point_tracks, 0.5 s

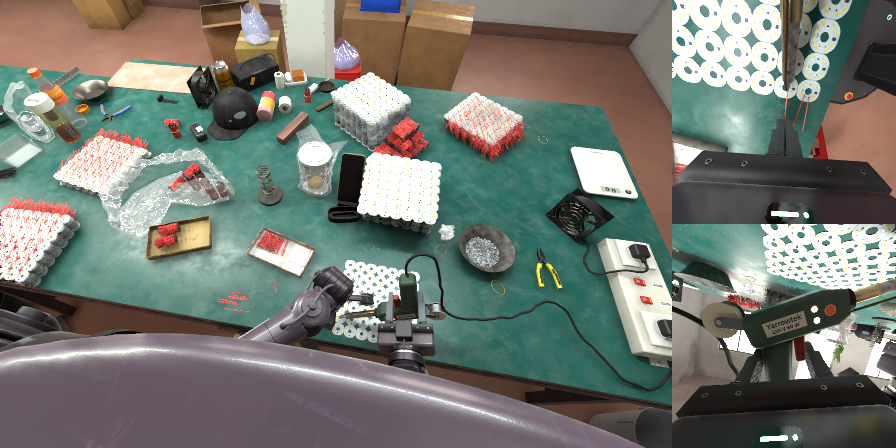R 159 170 688, 15 -70 70, -95 9 30, 54. L -38 232 786, -16 51 85, -11 84 -52, 0. Base. Head 12 58. Camera 1567, 0 -53 -85
0: (405.2, 349.7, 0.604)
1: (421.6, 297.3, 0.677)
2: (388.4, 297.8, 0.699)
10: (326.6, 298.7, 0.684)
11: (319.8, 316.2, 0.780)
12: (320.9, 308.3, 0.791)
base: (0.000, 0.000, 0.000)
head: (0.210, 1.011)

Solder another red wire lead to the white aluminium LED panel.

0: (405.2, 349.7, 0.604)
1: (419.4, 297.3, 0.678)
2: (390.6, 297.7, 0.697)
10: (326.2, 298.9, 0.687)
11: (319.7, 316.1, 0.783)
12: (320.7, 308.5, 0.794)
head: (0.208, 1.010)
